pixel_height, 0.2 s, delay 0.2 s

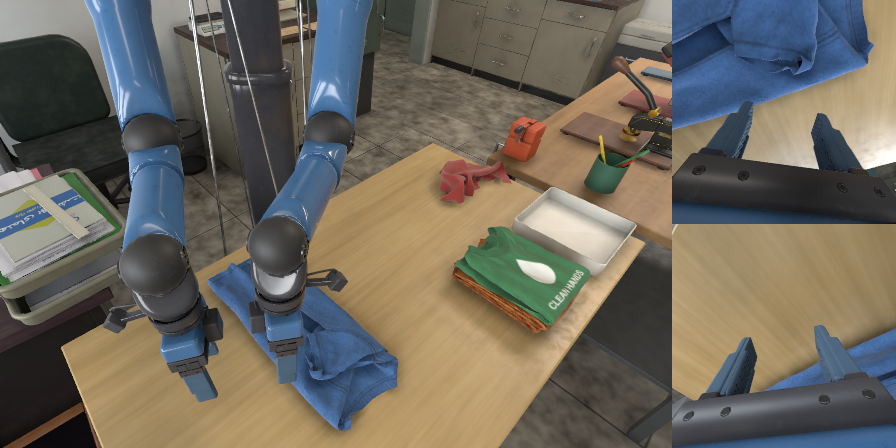R -198 570 298, 9 99 -9, -23 11 97, 68. L -82 570 325, -4 99 -12, 24 -11 -96, 68. Base. Camera 650, 0 66 75, 100 0 0

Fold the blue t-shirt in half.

R206369081 B509485534
